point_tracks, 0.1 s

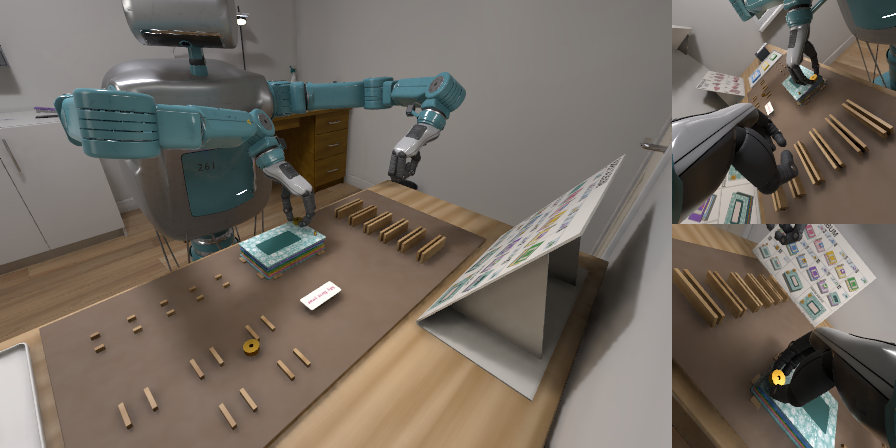R -92 -15 733, -4 86 51, 83 31 -46, 21, tips 11 28 124, 24 63 125, 6 65 125. L 160 -102 738, -3 86 51, 70 -35 63, 2, tips 18 -35 106, 18 -59 108, 6 -44 74. Base. Camera 1230, 4 -86 -52
0: (295.5, 169.8, 0.671)
1: (290.3, 214.4, 0.742)
2: (303.6, 219.6, 0.723)
3: (0.011, 0.028, 0.124)
4: (0.024, 0.063, 0.125)
5: (0.006, 0.065, 0.125)
10: (408.7, 131.2, 0.677)
11: (403.5, 180.0, 0.745)
12: (398.4, 182.4, 0.732)
13: (0.018, -0.035, 0.106)
14: (0.018, -0.059, 0.108)
15: (0.006, -0.044, 0.074)
base: (0.000, 0.000, 0.000)

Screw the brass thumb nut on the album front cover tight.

0: (295.1, 169.9, 0.671)
1: (286.3, 215.3, 0.738)
2: (307.2, 218.9, 0.726)
3: (0.013, 0.021, 0.124)
4: (0.024, 0.071, 0.126)
5: (0.006, 0.071, 0.125)
10: (408.8, 131.3, 0.677)
11: (403.5, 180.1, 0.745)
12: (398.5, 182.5, 0.732)
14: (0.018, -0.060, 0.108)
